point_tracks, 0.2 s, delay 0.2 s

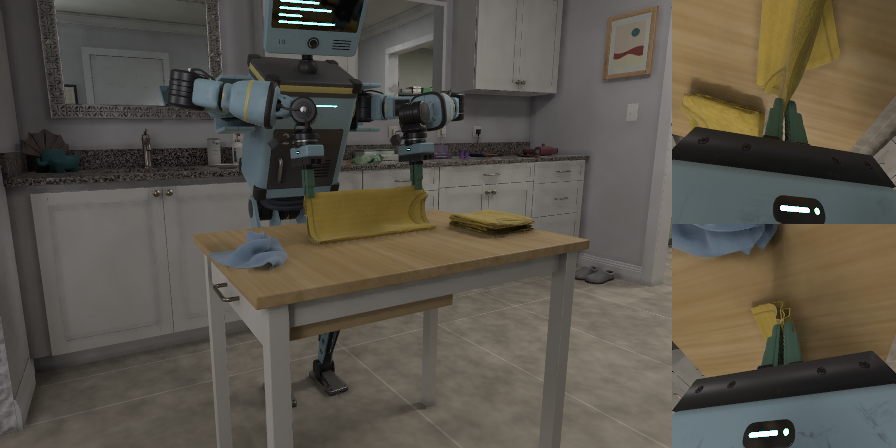R -70 -80 1176, 5 99 10, -46 -7 89, 4. L 239 -113 1332, 6 99 10, -45 -6 89, 5. Base. Camera 1017, -1 -98 -18
0: (305.3, 145.9, 1.164)
1: (310.0, 192.5, 1.166)
2: (306.3, 192.4, 1.187)
10: (414.3, 143.7, 1.320)
11: (413.3, 184.8, 1.343)
12: (418.5, 184.7, 1.320)
base: (0.000, 0.000, 0.000)

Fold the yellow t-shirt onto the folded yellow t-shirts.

0: (300.9, 155.2, 1.195)
1: (306.4, 200.2, 1.191)
2: (303.5, 200.6, 1.209)
10: (407.9, 151.9, 1.352)
11: (408.6, 192.2, 1.368)
12: (414.0, 191.6, 1.344)
